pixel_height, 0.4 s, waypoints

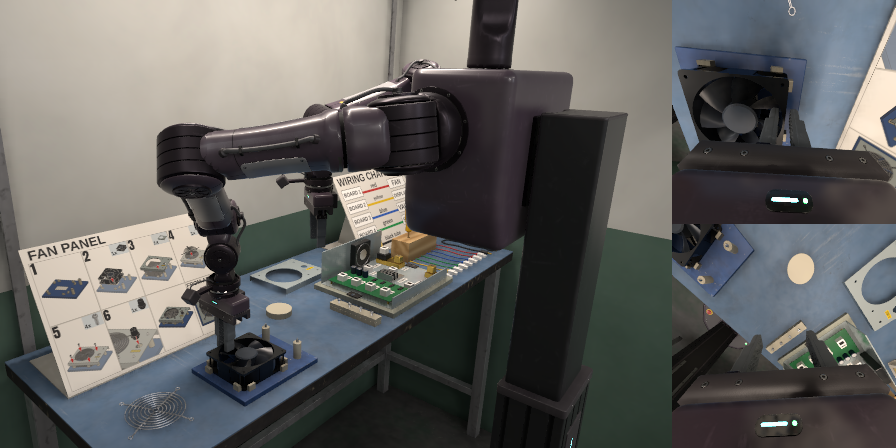R -34 400 1195, 1 100 0, -26 0 96, 60. L -221 570 977, -1 100 3, -77 -3 63, 14. Base. Camera 622, 1 29 96, 100 -3 0

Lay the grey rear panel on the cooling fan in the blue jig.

R317237221 L226324096 B500500500
